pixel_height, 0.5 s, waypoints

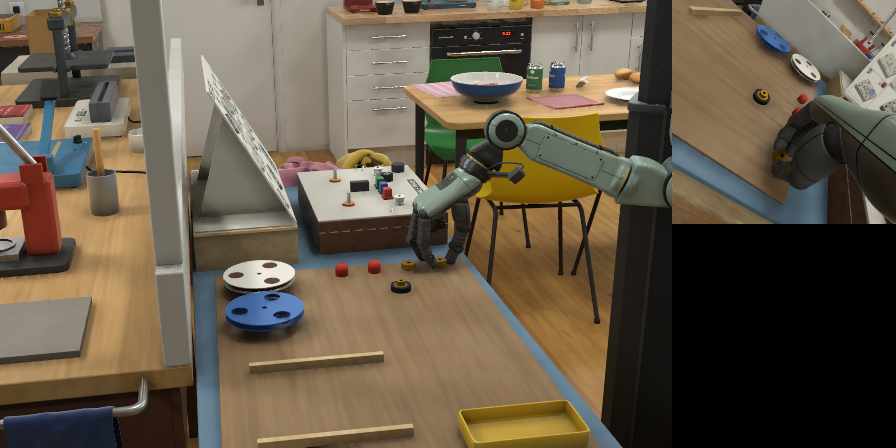R 181 626 1547, 0 100 0, -98 0 -18, 16, tips 18 38 148, 31 73 150, 7 73 150, -13 52 67. Base. Camera 656, -1 34 94, 100 2 0

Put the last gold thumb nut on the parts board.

R440256030500500500506t500496500i500503500m500504500r500500500 B500500500
